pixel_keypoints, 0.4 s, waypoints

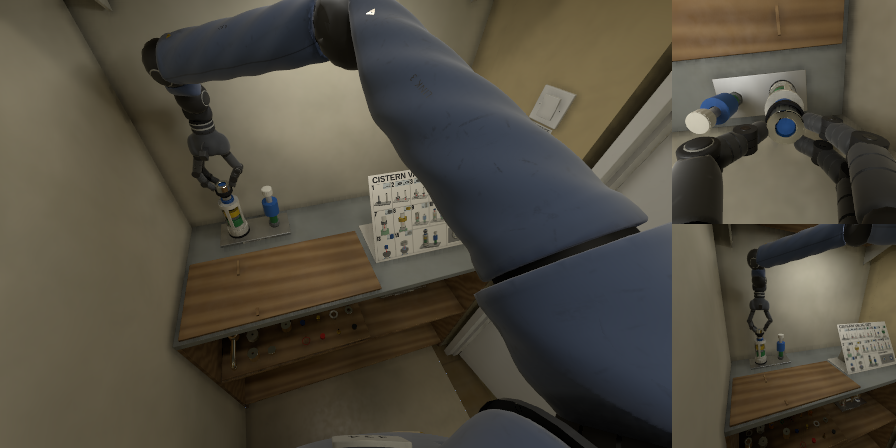R -370 -138 829, -4 69 73, -99 6 -11, 34, tips 0 -29 176, 15 30 178, -15 24 177. Camera 1541, 0 -71 -70

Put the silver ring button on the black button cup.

R376390507393438505381439507t500508498i500489497m500498500
